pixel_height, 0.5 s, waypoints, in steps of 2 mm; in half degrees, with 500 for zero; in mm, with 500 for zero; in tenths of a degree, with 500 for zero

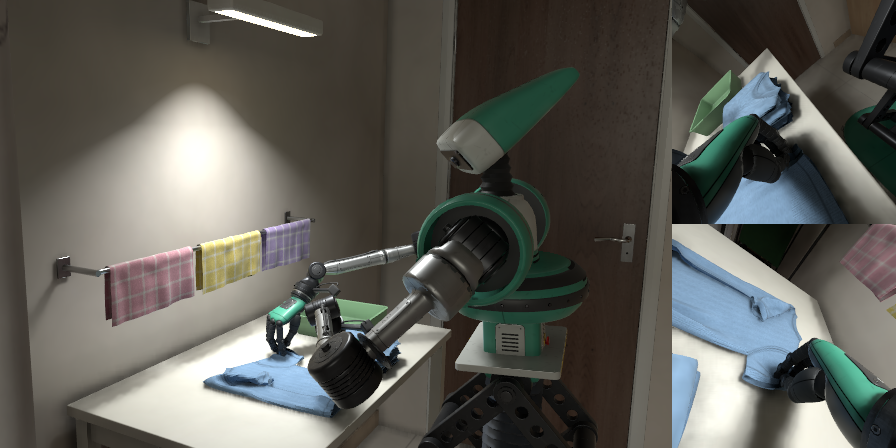R -127 569 1503, -5 100 -5, -75 -7 -66, 0, tips 14 54 119, 23 53 125, 2 55 125, -12 48 121, -28 51 109. L 39 577 1334, 0 100 0, -48 0 -88, 0, tips 13 -47 121, 19 -56 125, 3 -55 125, -13 -50 122, -28 -52 109. Base. Camera 1414, 0 15 99, 100 -1 0

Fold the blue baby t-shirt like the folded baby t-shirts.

R280336442508495499500t506520488i496481491m502489494r500501500l500500500 L348374426506500497500t506474486i500521491m501509496r500500500l500500500 B500500500
